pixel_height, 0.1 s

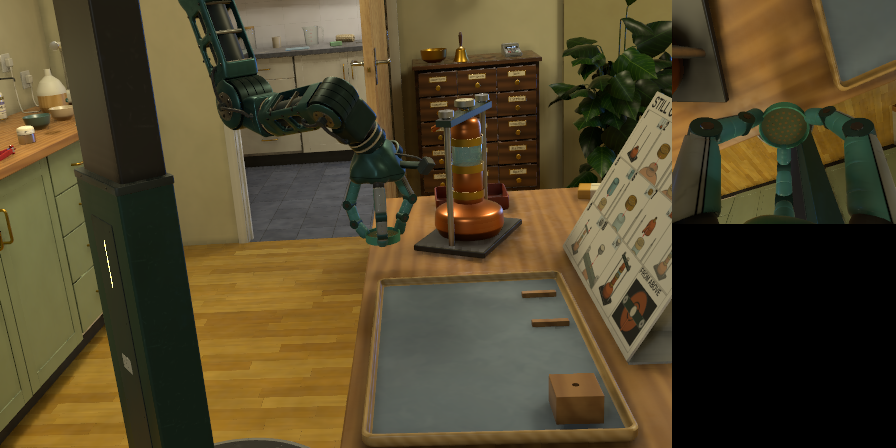R 42 417 1251, 0 100 0, -87 0 -49, 52, tips 0 -36 152, 31 18 152, -28 16 152. Base. Camera 484, -3 30 95, 100 9 0

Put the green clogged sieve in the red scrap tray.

R375226065500503500485t500518494i475490490m519486491 B500500500
